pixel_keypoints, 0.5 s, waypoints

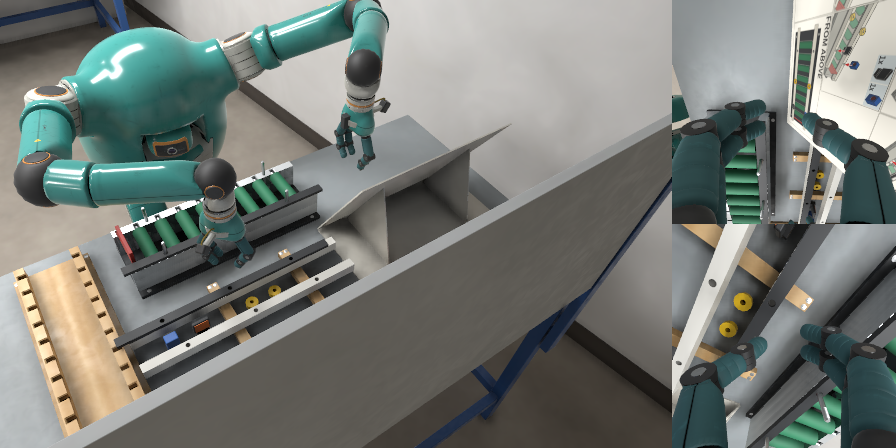R -225 72 1086, -7 64 77, -95 -28 15, 32, tips 0 -25 145, 12 24 146, -12 24 146. L 42 -154 1208, -5 66 75, 54 65 -53, 35, tips 0 27 145, 12 -26 147, -12 -26 147. Base. Camera 984, 5 -66 -75

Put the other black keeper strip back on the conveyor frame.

R387521492397585487387562500t500500500i500500500m500500500 L522336500523409501512390498t500500500i500500500m500500500 B500500500
